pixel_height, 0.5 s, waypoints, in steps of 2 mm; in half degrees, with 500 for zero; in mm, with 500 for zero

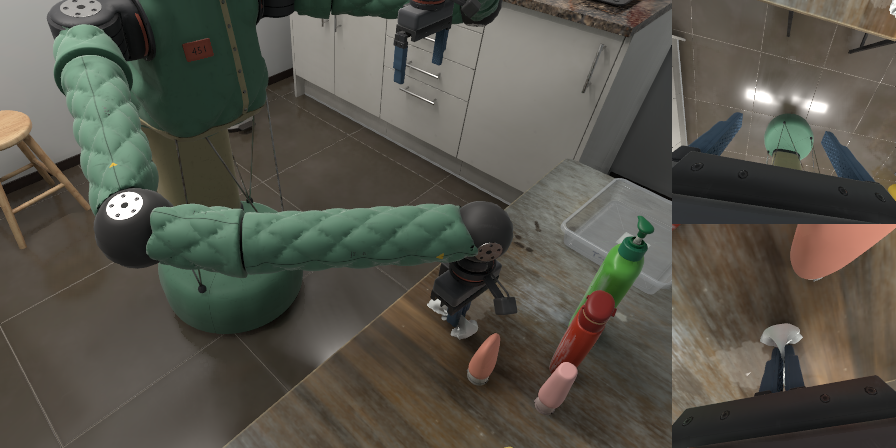R 210 688 486, 0 100 0, -79 0 -61, 5. L 167 428 904, 0 100 0, -72 0 -69, 110. Camera 1461, 0 69 72, 100 0 0

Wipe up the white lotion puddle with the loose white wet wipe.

R450321386500500500498 L418066517500500500500
